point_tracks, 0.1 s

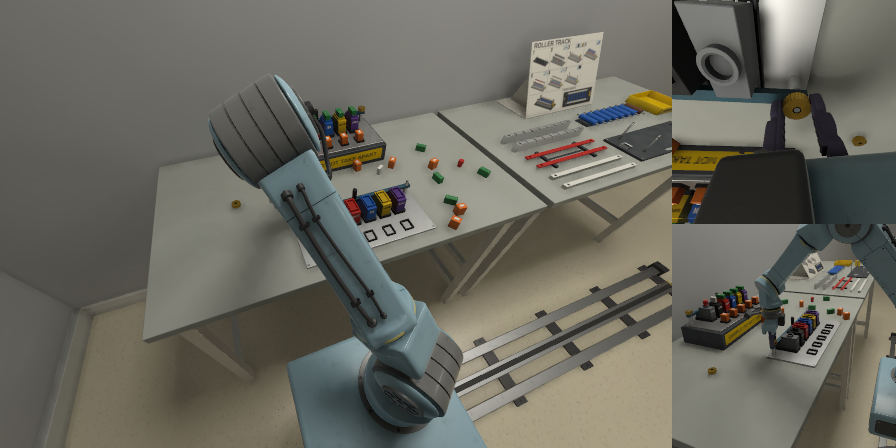R -104 -47 760, 0 65 76, -81 45 -38, 26. Base. Head -20 50. Camera 616, 0 -64 -77
0: (294.1, 174.1, 0.669)
1: (305.8, 203.5, 0.769)
2: (292.2, 210.3, 0.751)
base: (0.000, 0.000, 0.000)
head: (-0.358, 0.872)

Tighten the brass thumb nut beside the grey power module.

0: (294.7, 175.1, 0.666)
1: (303.3, 206.8, 0.760)
2: (296.6, 208.5, 0.756)
